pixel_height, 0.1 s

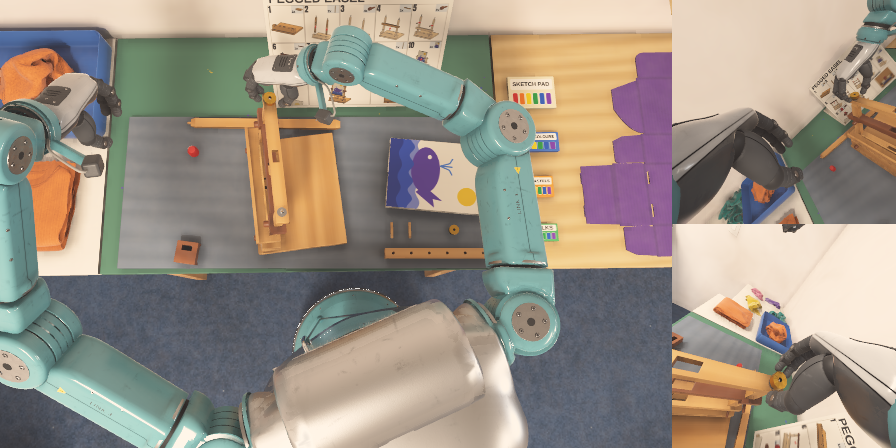R -121 821 391, -20 98 -3, -93 -18 32, 31, tips 15 24 124, 24 69 125, 6 70 126. L -336 646 264, 0 100 0, -5 0 -100, 33, tips 15 -23 125, 24 -70 125, 7 -71 126. Base. Camera 1154, 0 98 18, 100 0 0

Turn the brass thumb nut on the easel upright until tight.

R269096333510453502499t500499500i500500500m500500500 L106124508500500500501t500499500i500499500m500500500 B500500500
